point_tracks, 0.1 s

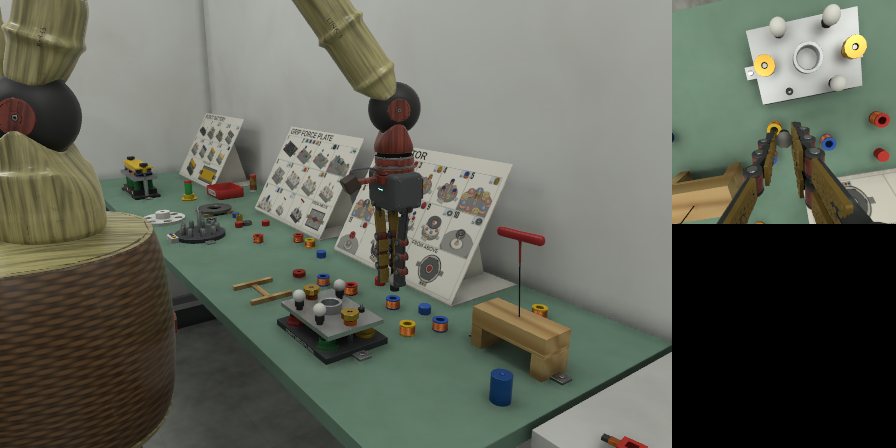R 101 84 923, 3 96 28, -41 -24 88, 19. Base. Camera 449, -1 -96 -28
0: (393.5, 204.2, 0.890)
1: (399.5, 275.5, 0.906)
2: (388.0, 268.2, 0.940)
base: (0.000, 0.000, 0.000)

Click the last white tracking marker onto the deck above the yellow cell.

0: (369.2, 203.6, 0.880)
1: (372.9, 273.8, 0.905)
2: (366.4, 270.2, 0.921)
